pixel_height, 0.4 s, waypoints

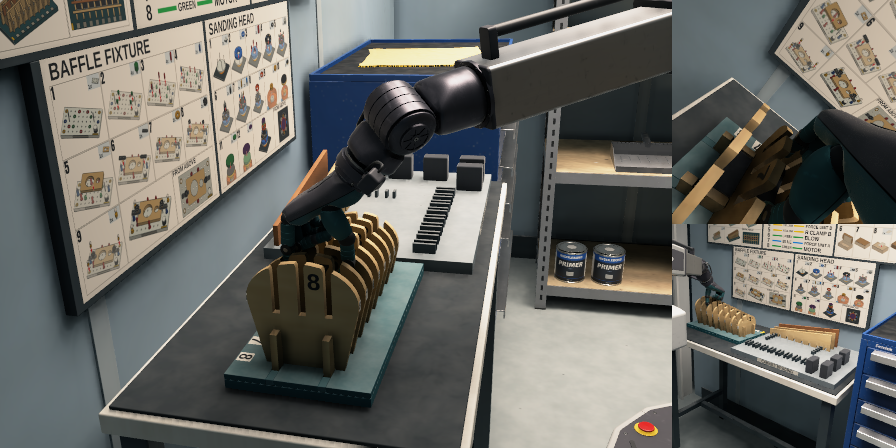R -43 389 844, 0 100 0, -96 0 27, 32, tips 14 10 122, 14 81 123, 7 32 70, -7 29 64, -17 31 56. Base. Camera 518, -1 36 93, 100 4 0

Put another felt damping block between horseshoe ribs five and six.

R313269128500500500509t501496500i501508499m499504515r499501510l499501512 B500500500
